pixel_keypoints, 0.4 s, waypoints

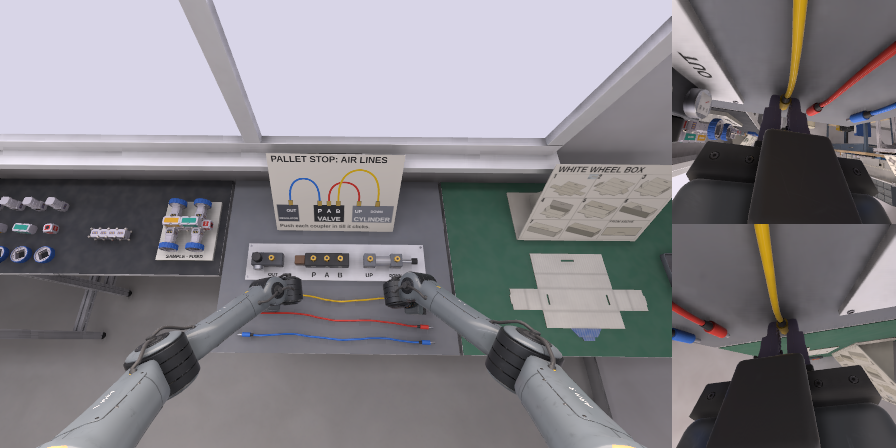R 300 254 970, 64 29 71, 2 -93 36, 13. L -261 241 976, -64 26 73, -3 93 -36, 13. Base. Head 0 69. Camera 1019, 0 -36 -93

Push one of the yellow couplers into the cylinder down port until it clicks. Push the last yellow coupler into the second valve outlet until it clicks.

R588599396588615430590605424 L439593395436609429434599423 B500500500 E499500
